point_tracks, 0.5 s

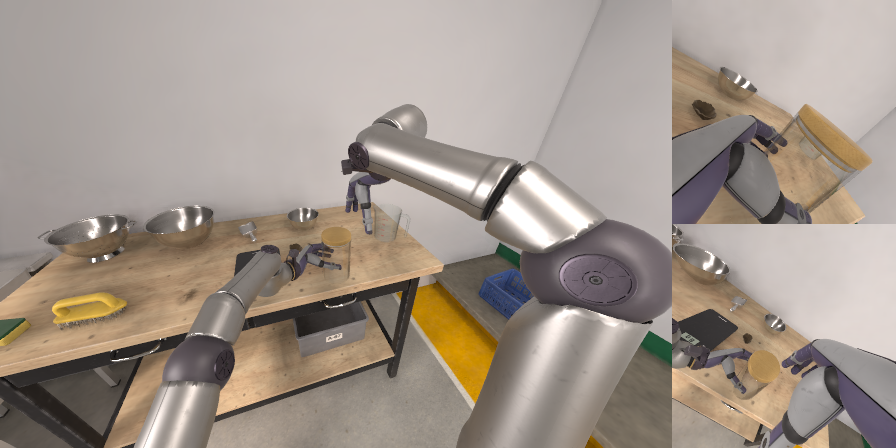R 62 -18 585, 0 88 48, -26 -46 85, 106, tips 16 -12 136, 28 115 137, 5 116 138, -18 116 134. L -8 117 788, 94 14 31, 21 48 -85, 93, tips 17 1 137, 28 -109 139, 6 -107 138, -17 -105 134. Camera 571, 0 -87 -49
0: (361.2, 170.7, 0.528)
1: (367.7, 227.7, 0.532)
2: (351.0, 206.6, 0.639)
3: (0.016, -0.012, 0.136)
4: (0.028, 0.115, 0.137)
5: (0.005, 0.116, 0.138)
6: (-0.018, 0.116, 0.134)
10: (299.1, 252.9, 0.751)
11: (336.3, 266.6, 0.740)
12: (329.7, 247.1, 0.837)
13: (0.017, 0.001, 0.137)
14: (0.028, -0.109, 0.139)
15: (0.006, -0.107, 0.138)
16: (-0.017, -0.105, 0.134)

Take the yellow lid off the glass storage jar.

0: (341.0, 179.9, 0.630)
1: (349.6, 227.2, 0.637)
2: (333.0, 209.6, 0.739)
10: (299.1, 252.9, 0.751)
11: (335.8, 265.1, 0.746)
12: (330.1, 248.3, 0.830)
13: (0.019, -0.040, 0.135)
14: (0.026, -0.088, 0.141)
15: (0.005, -0.093, 0.138)
16: (-0.017, -0.099, 0.135)
